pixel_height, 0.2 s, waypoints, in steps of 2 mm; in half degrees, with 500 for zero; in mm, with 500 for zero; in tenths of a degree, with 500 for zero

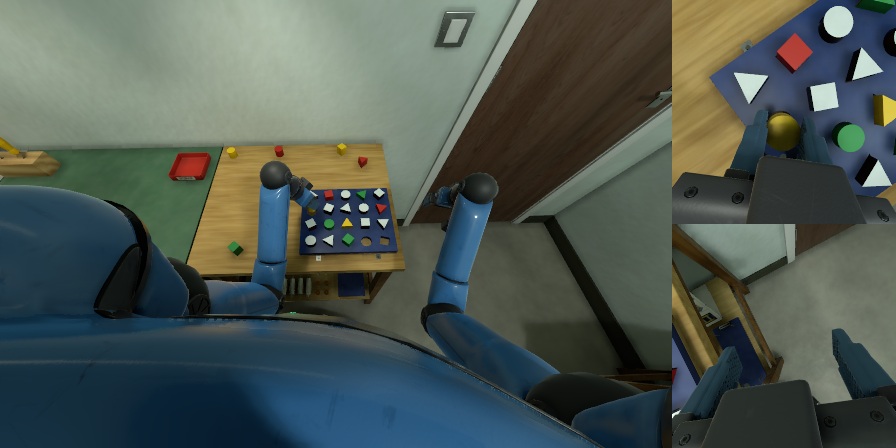R 349 606 416, 11 90 42, 97 0 -26, 94. L -86 625 443, 28 91 30, 73 0 -69, 33. Base. Camera 1486, 0 87 50, 100 0 0

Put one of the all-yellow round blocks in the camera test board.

R442205440 L310203424500500500467 B500500500
